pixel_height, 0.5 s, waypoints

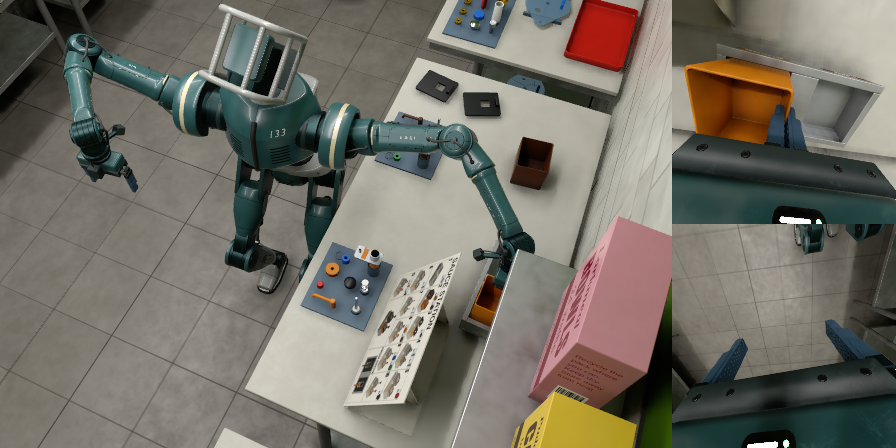R -625 1380 962, 0 100 0, 96 0 -29, 110. L 421 1542 727, 0 100 0, 45 0 89, 3. Base. Camera 1679, -1 86 51, 100 2 0

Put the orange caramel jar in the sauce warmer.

R113181299 L499284125500500500497 B500500500
